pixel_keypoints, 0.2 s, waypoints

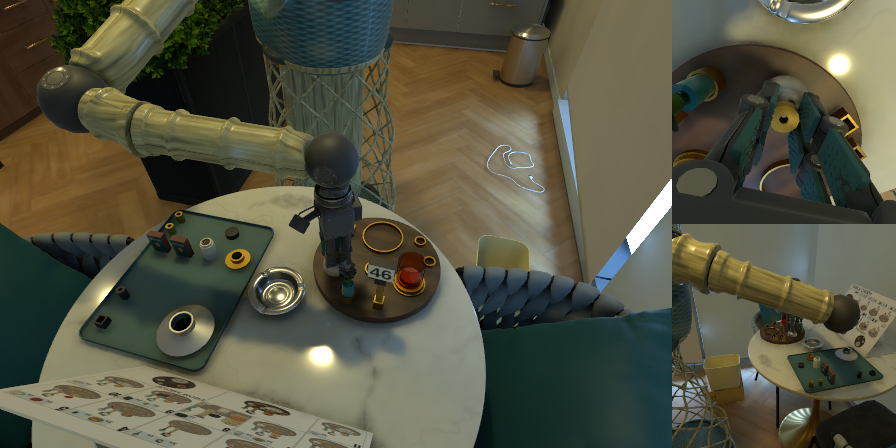R 0 57 785, 3 68 73, -27 -70 67, 21. Camera 1431, -3 -69 -72

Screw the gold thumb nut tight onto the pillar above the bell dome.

R498477499500550501498530497
